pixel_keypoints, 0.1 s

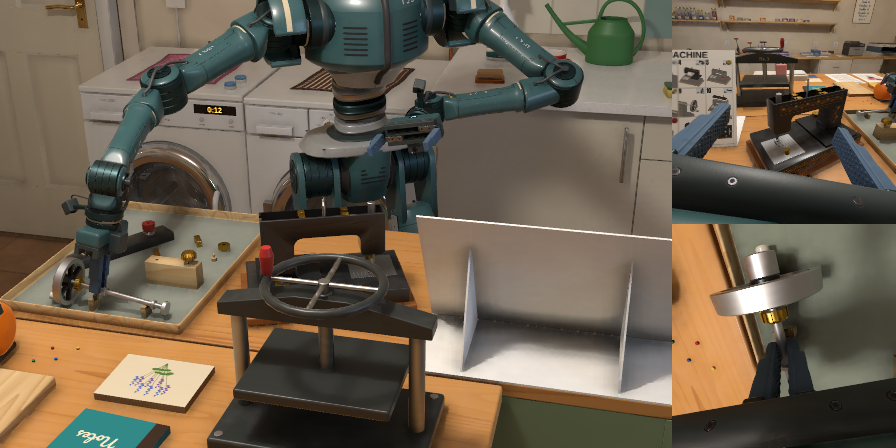R -446 115 1784, -16 94 29, 29 -24 93, 9. L 127 -153 1909, -37 45 -81, -90 6 44, 110. Base. Camera 888, -3 -91 -42

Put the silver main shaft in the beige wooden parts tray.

R268500500260592502266587498 L580352500533389500592380500 B500500500
